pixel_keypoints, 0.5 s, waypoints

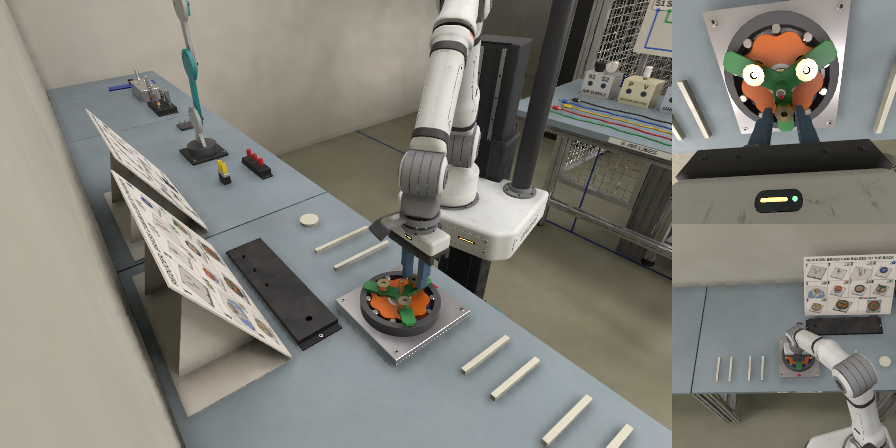R 153 102 798, 5 83 56, -57 -44 70, 29. Camera 619, -4 -82 -56

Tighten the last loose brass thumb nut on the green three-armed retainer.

R581501500585582511569572490
